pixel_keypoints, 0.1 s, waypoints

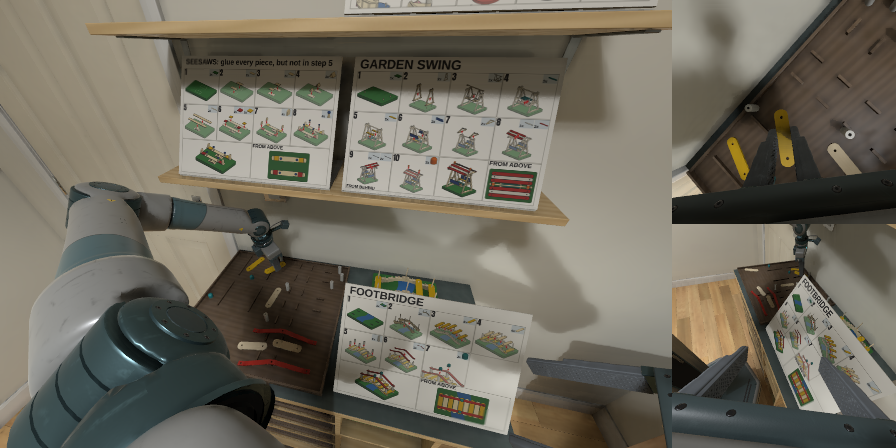R 273 248 333, -53 30 79, 66 -44 61, 113. L -236 162 940, 4 64 77, 65 57 -51, 21. Base. Head 42 36. Camera 741, 0 -81 -59

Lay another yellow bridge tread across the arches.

R836816499685836501701708500 L443536454452567462448559456 B500500500 E495501
